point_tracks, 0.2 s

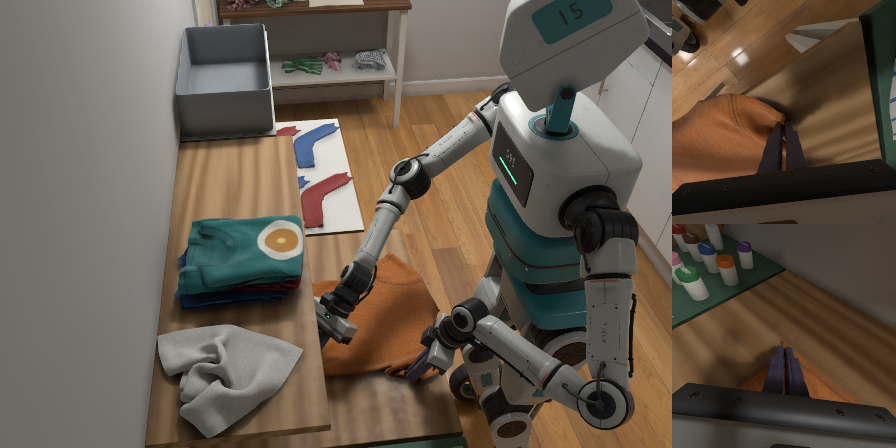R -89 345 1467, -53 84 9, -67 -48 56, 4. L 183 353 1461, -37 63 68, -28 62 -73, 7. Base. Camera 2006, 0 -75 -66
0: (324.3, 326.7, 1.457)
1: (300.8, 371.7, 1.460)
2: (294.2, 365.4, 1.474)
10: (436.9, 347.0, 1.380)
11: (411.2, 376.7, 1.452)
12: (413.3, 367.7, 1.471)
base: (0.000, 0.000, 0.000)

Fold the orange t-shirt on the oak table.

0: (323.6, 326.8, 1.462)
1: (300.4, 371.7, 1.466)
2: (293.4, 364.9, 1.481)
10: (436.7, 346.7, 1.384)
11: (411.3, 376.4, 1.456)
12: (413.5, 367.1, 1.476)
